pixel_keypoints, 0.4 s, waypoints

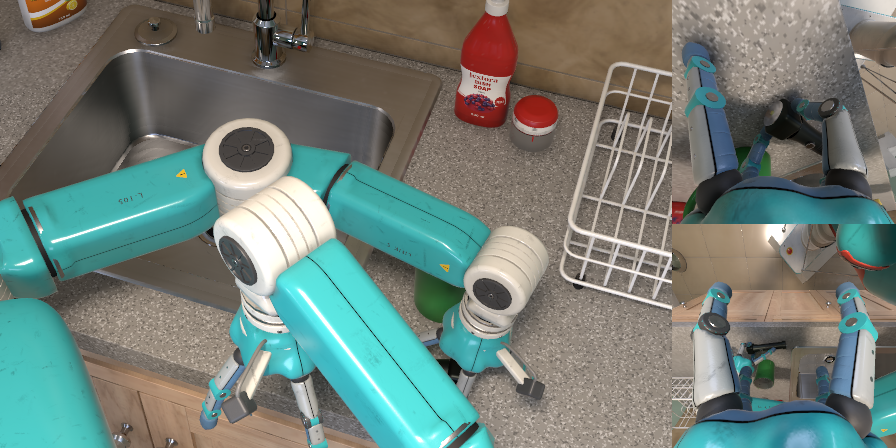R -46 146 912, 0 64 77, -43 -69 58, 126, tips 0 -73 123, 72 0 123, 0 72 123, -72 0 123. L 144 177 1193, -13 61 78, -20 76 -62, 29, tips 0 20 123, 89 0 115, 0 -22 123, -91 0 113. Camera 1215, 0 -64 -77

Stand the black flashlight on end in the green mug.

R443626500483841500417650500 L646631490619733495622696487t500494497i493500504m500510496r505500504
